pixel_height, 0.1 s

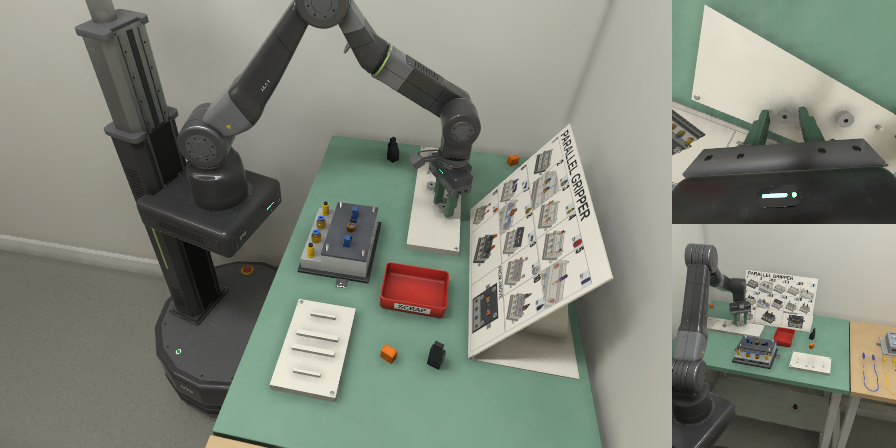R 254 738 860, 0 100 0, -34 0 94, 42. Base. Camera 774, 0 68 73, 100 1 0

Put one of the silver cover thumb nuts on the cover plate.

R443205034500500500460 B500500500
